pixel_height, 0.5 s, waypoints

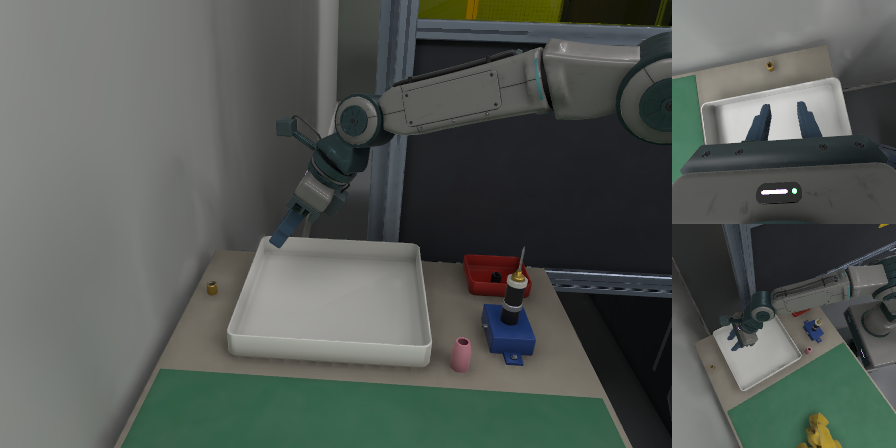R -73 411 753, -54 84 10, 18 0 98, 35. Camera 523, 1 46 89, 100 -2 0

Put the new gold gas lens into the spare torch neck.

R217267049501502506500
